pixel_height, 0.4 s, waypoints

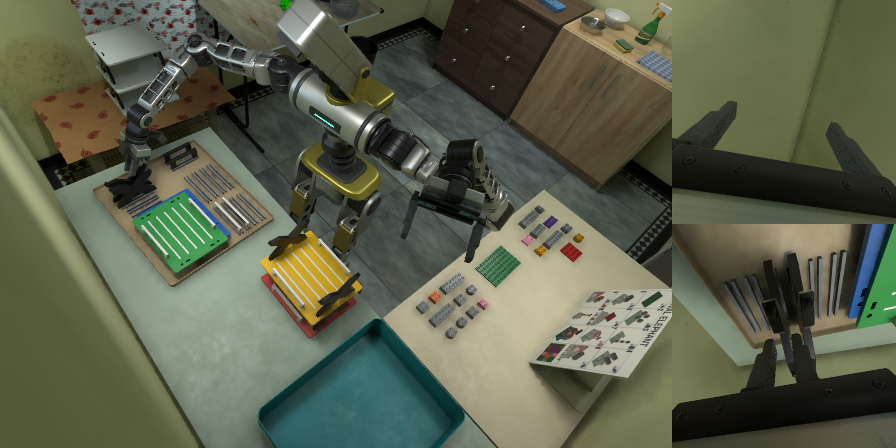R -562 1150 981, -30 91 -30, 70 0 -71, 20. L 260 616 412, -34 17 -92, 94 0 -35, 110. Base. Camera 1268, 10 81 58, 99 -12 0

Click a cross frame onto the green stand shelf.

R126183066500500500500 L436242652 B500500500
